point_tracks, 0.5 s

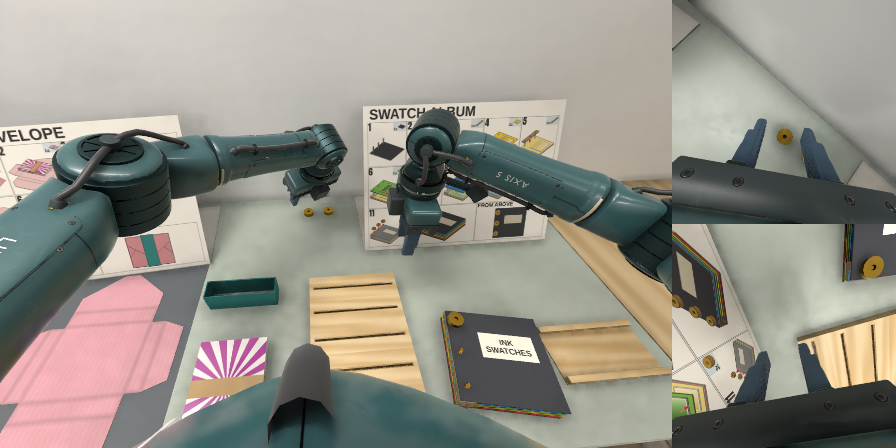R 132 30 529, 0 71 71, 1 71 -71, 36. L -77 -67 676, -28 32 90, 83 -40 40, 44. Base. Head -5 45. Camera 491, 0 -71 -71
0: (418.3, 188.4, 0.444)
1: (402.2, 228.1, 0.549)
2: (407.6, 250.5, 0.509)
10: (313.7, 170.8, 0.568)
11: (314.4, 190.6, 0.689)
12: (291.3, 200.1, 0.663)
base: (0.000, 0.000, 0.000)
head: (-0.085, 0.786)

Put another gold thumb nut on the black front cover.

0: (417.9, 188.4, 0.443)
1: (401.9, 228.1, 0.548)
2: (407.3, 250.5, 0.509)
10: (316.2, 177.9, 0.586)
11: (316.2, 195.8, 0.707)
12: (294.0, 205.3, 0.682)
head: (-0.084, 0.786)
